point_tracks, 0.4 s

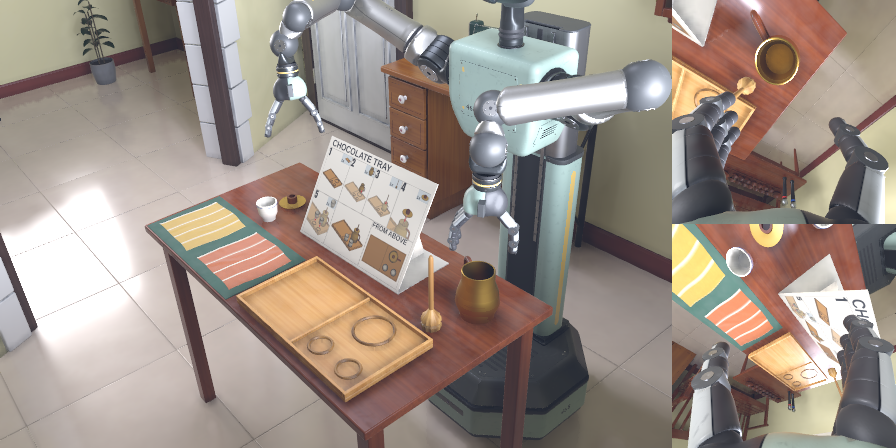R -116 -267 1947, 10 92 38, 99 -13 6, 126, tips 0 -75 145, 23 74 147, 0 74 147, -23 74 147. L 324 41 1530, 8 83 55, 93 14 -34, 108, tips 0 64 145, 23 -62 147, 0 -62 147, -23 -62 147. Base. Camera 1883, -8 -84 -53
0: (288.3, 84.9, 1.901)
1: (267.4, 130.7, 1.942)
2: (319.4, 124.5, 1.951)
3: (0.000, -0.075, 0.145)
4: (0.023, 0.074, 0.147)
5: (0.000, 0.074, 0.147)
6: (-0.023, 0.074, 0.147)
10: (485.0, 195.1, 1.464)
11: (512.2, 246.2, 1.508)
12: (453.9, 237.4, 1.552)
13: (0.000, 0.064, 0.145)
14: (0.023, -0.062, 0.147)
15: (0.000, -0.062, 0.147)
16: (-0.023, -0.062, 0.147)
base: (0.000, 0.000, 0.000)

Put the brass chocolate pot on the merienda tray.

0: (288.7, 84.4, 1.902)
1: (267.8, 130.3, 1.942)
2: (319.7, 124.1, 1.952)
10: (484.9, 197.6, 1.476)
11: (511.8, 248.2, 1.520)
12: (454.1, 239.3, 1.564)
14: (0.023, -0.062, 0.146)
15: (0.000, -0.062, 0.146)
16: (-0.023, -0.062, 0.146)
